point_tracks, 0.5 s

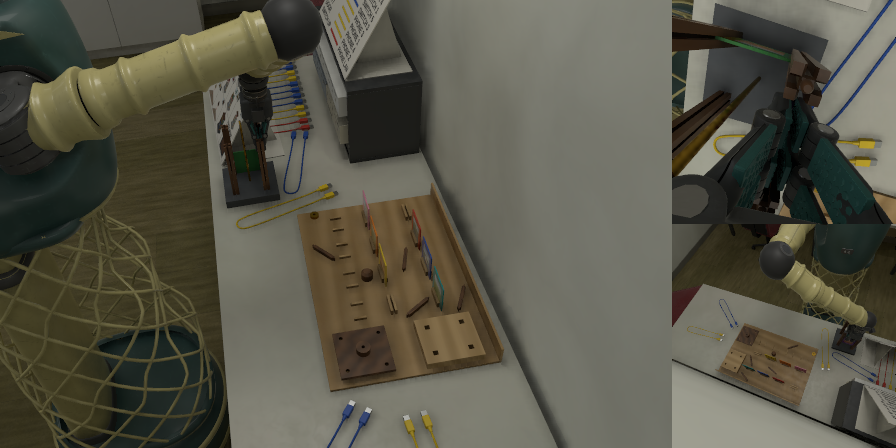R -207 -225 1810, 0 73 68, 98 -13 14, 2. Base. Camera 2068, -5 -72 -70
0: (255.1, 102.5, 1.728)
1: (254.6, 140.7, 1.808)
2: (262.8, 139.7, 1.811)
base: (0.000, 0.000, 0.000)

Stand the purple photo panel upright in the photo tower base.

0: (257.7, 118.0, 1.760)
1: (257.4, 154.7, 1.841)
2: (264.6, 153.9, 1.843)
